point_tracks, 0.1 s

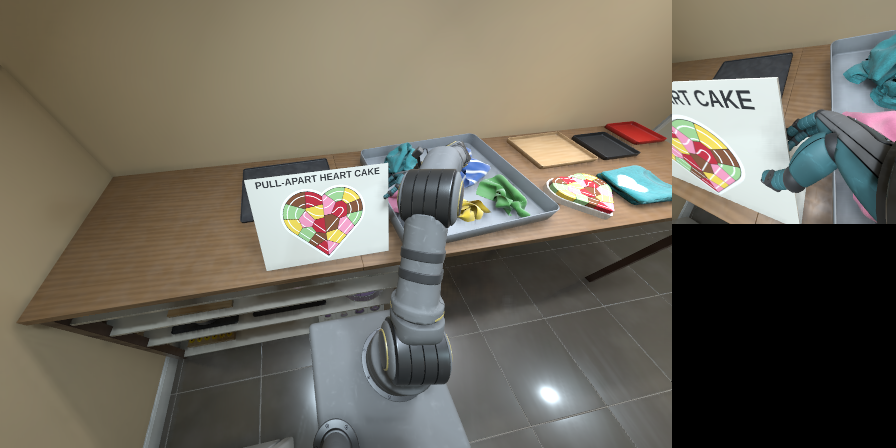R 151 -96 709, -72 68 15, -15 -36 92, 37, tips 12 15 104, 18 64 106, 4 64 105. Base. Head -10 52. Camera 682, 0 -62 -79
0: (411.8, 165.7, 0.692)
1: (385.9, 195.0, 0.683)
2: (379.6, 190.7, 0.736)
3: (0.012, 0.015, 0.104)
4: (0.018, 0.064, 0.106)
5: (0.004, 0.064, 0.105)
base: (0.000, 0.000, 0.000)
head: (-0.175, 0.907)

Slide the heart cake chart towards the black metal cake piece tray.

0: (417.4, 160.3, 0.688)
1: (391.6, 189.9, 0.677)
2: (384.4, 185.6, 0.734)
3: (0.013, 0.012, 0.104)
4: (0.018, 0.066, 0.106)
5: (0.004, 0.066, 0.105)
